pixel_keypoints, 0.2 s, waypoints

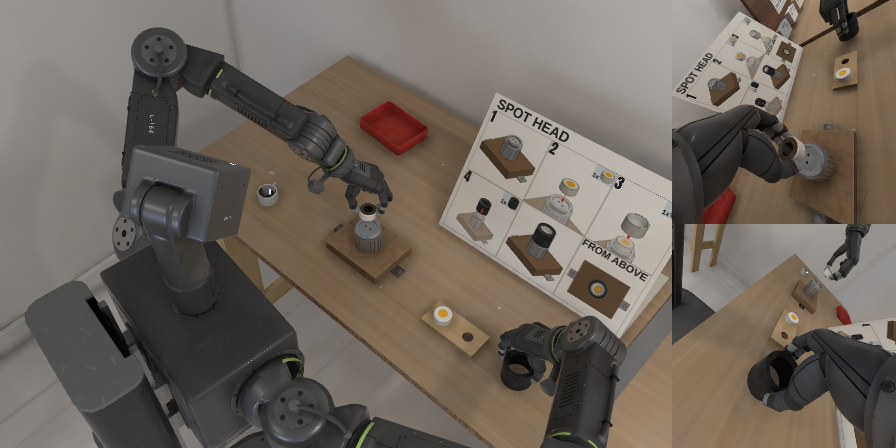R 318 244 1226, 4 65 76, -62 -58 53, 48, tips 12 8 104, 19 70 105, 5 69 105, -8 36 47, -18 35 43. L 62 -29 1374, 4 65 76, -100 1 5, 27, tips 12 -19 104, 20 -60 106, 5 -58 105, -9 -36 47, -18 -35 42. Base. Camera 1156, -5 -65 -76

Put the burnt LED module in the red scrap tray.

R693653500694724503670693497t502523496i500490499m501489498r500499500l500500500 L530401490523468490539468491t502476492i498515496m500510497r500500500l500500500 B500500500
